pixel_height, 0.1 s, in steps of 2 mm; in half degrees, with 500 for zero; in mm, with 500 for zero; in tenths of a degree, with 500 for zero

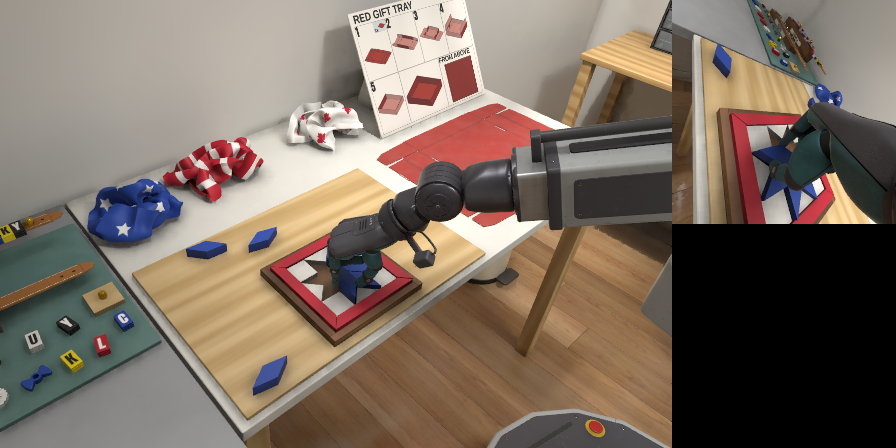R 46 641 627, -5 100 9, -100 -5 7, 7, tips 15 27 122, 15 65 123, 7 33 73, -8 30 66, -17 31 58. Base. Camera 1492, 3 64 77, 100 -4 0

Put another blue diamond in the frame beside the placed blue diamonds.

R347280424494501498493t501507499i501494499m500500500r500500499l501500501 B500500500
